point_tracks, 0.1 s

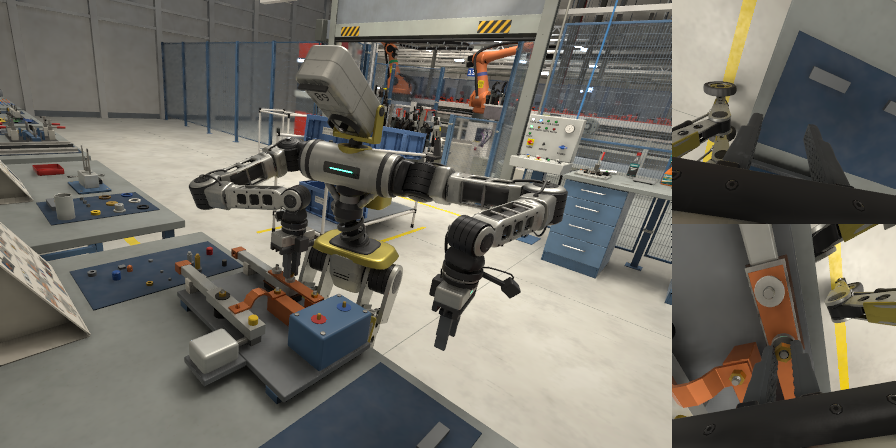R -123 130 1001, -11 93 34, 69 -18 70, 16. L 212 215 710, -10 93 34, -58 23 -79, 45. Base. Camera 588, 10 -93 -34
0: (292.7, 229.9, 0.960)
1: (284.5, 272.7, 0.989)
2: (294.9, 269.2, 1.014)
10: (458.5, 279.8, 0.669)
11: (439.0, 342.9, 0.685)
12: (450.6, 327.1, 0.736)
base: (0.000, 0.000, 0.000)

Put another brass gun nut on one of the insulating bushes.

0: (292.8, 229.8, 0.960)
1: (286.4, 271.1, 0.998)
2: (293.7, 270.8, 1.004)
10: (458.7, 279.9, 0.669)
11: (439.1, 343.0, 0.685)
12: (450.7, 327.2, 0.736)
